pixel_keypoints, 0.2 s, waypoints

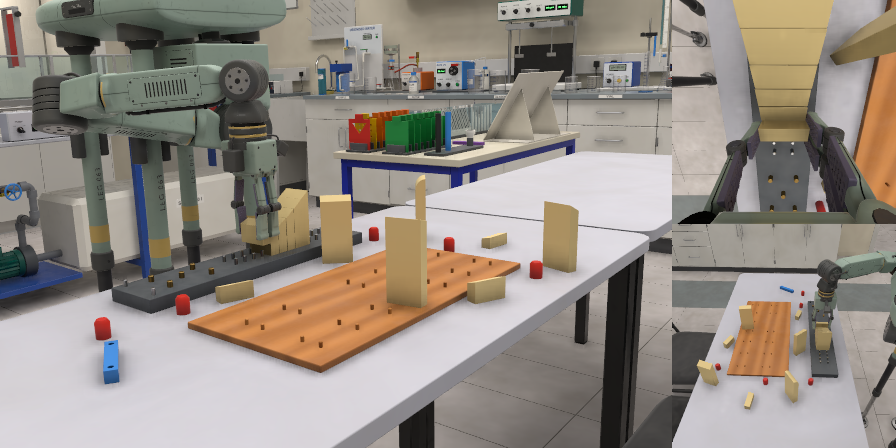R -141 3 1188, 4 97 22, 76 11 -64, 53. Base. Camera 1081, -4 -98 -22

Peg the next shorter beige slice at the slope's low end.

R413402501406502497430509504 B500500500
